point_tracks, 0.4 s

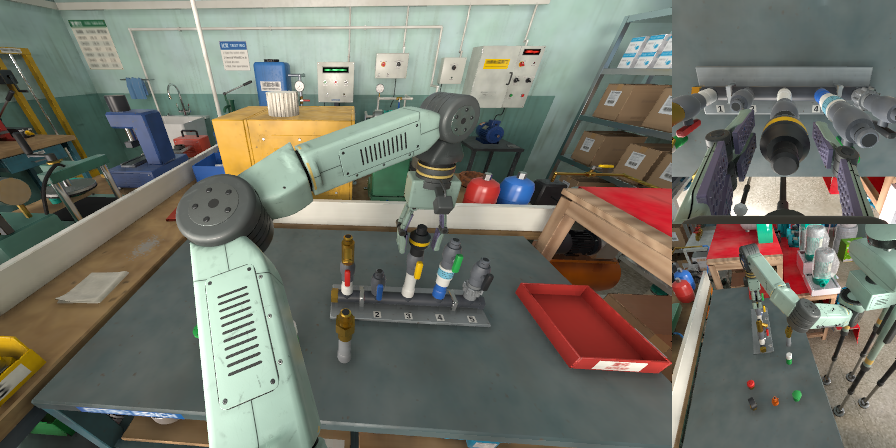R 176 37 519, 0 84 54, 100 3 -5, 59. Base. Camera 517, 0 -84 -54
0: (429.5, 188.8, 0.455)
1: (399.0, 239.9, 0.521)
2: (437.0, 241.2, 0.517)
base: (0.000, 0.000, 0.000)

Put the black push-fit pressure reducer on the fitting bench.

0: (429.7, 189.0, 0.454)
1: (406.2, 240.4, 0.520)
2: (430.0, 241.2, 0.517)
